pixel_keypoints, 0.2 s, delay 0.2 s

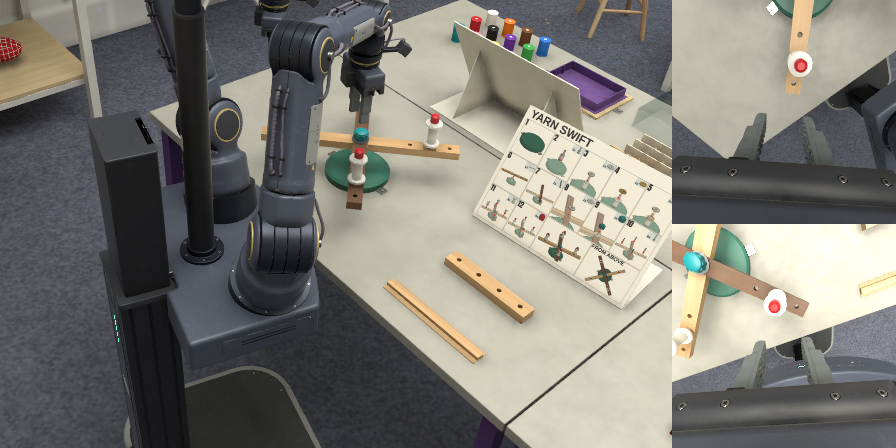R 50 -242 1709, -7 75 66, 41 63 -66, 38. L -147 -403 1881, -7 75 66, -6 66 -75, 38. Base. Camera 1260, 7 -75 -66

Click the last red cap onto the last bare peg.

done
